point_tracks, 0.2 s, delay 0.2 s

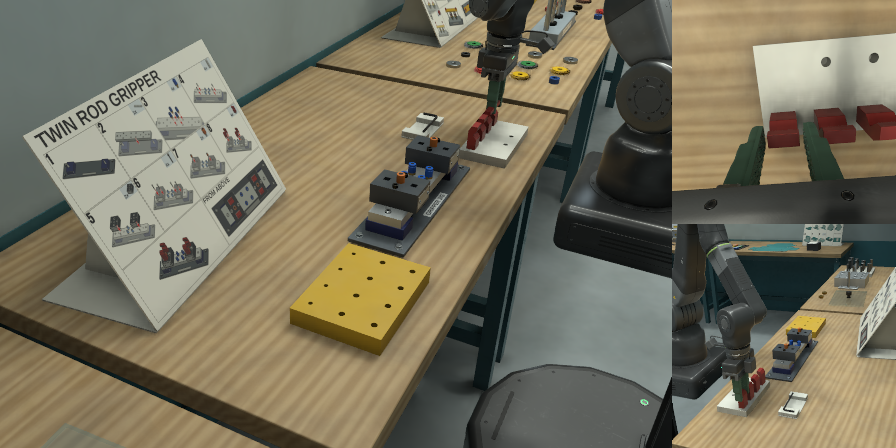R 339 -256 1449, -2 85 53, -45 47 -76, 34. Base. Camera 616, 1 -85 -53
0: (501.5, 48.0, 1.385)
1: (496.7, 99.1, 1.469)
2: (489.8, 107.4, 1.429)
base: (0.000, 0.000, 0.000)

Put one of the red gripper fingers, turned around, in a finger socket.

0: (501.2, 47.8, 1.385)
1: (494.4, 101.5, 1.457)
2: (491.8, 104.6, 1.441)
